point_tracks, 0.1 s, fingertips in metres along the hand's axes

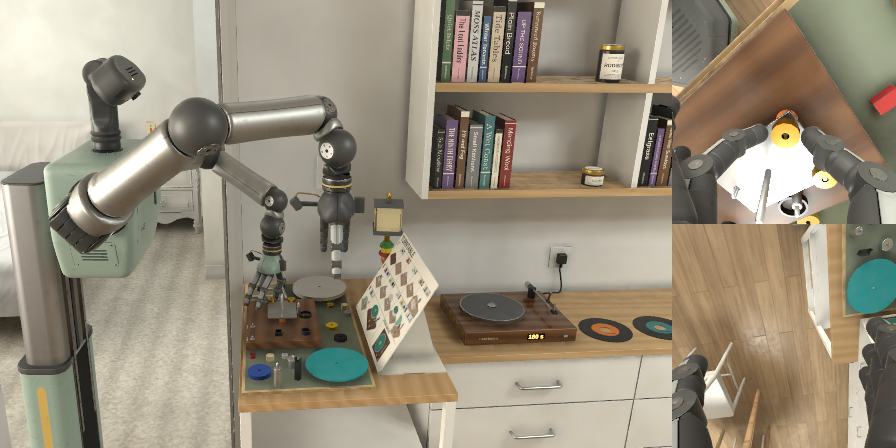R -2 70 1371, -2 95 32, -3 -32 95, 126, tips 0 -75 145, 23 74 147, 0 74 147, -23 74 147. L -206 230 2062, -5 96 28, 58 -20 79, 27, tips 0 24 145, 23 -87 140, 0 -21 146, -23 -87 140. Base. Camera 954, 2 -95 -32
0: (335.5, 201.6, 1.333)
1: (335.4, 269.6, 1.302)
2: (333.2, 244.2, 1.440)
3 thumb: (0.000, -0.075, 0.145)
4 index: (0.023, 0.074, 0.147)
5 middle: (0.000, 0.074, 0.147)
6 ring: (-0.023, 0.074, 0.147)
10: (270.8, 259.9, 2.028)
11: (274.8, 293.6, 2.080)
12: (265.1, 297.9, 2.043)
13 thumb: (0.000, 0.024, 0.145)
14 index: (0.023, -0.087, 0.140)
15 middle: (0.000, -0.021, 0.146)
16 ring: (-0.023, -0.087, 0.140)
base: (0.000, 0.000, 0.000)

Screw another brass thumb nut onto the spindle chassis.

0: (335.5, 201.6, 1.333)
1: (335.4, 269.6, 1.302)
2: (333.2, 244.2, 1.441)
10: (270.2, 259.8, 2.030)
11: (271.9, 293.1, 2.084)
12: (268.4, 298.4, 2.040)
13 thumb: (0.000, 0.022, 0.145)
14 index: (0.023, -0.103, 0.129)
15 middle: (0.000, -0.020, 0.146)
16 ring: (-0.023, -0.103, 0.129)
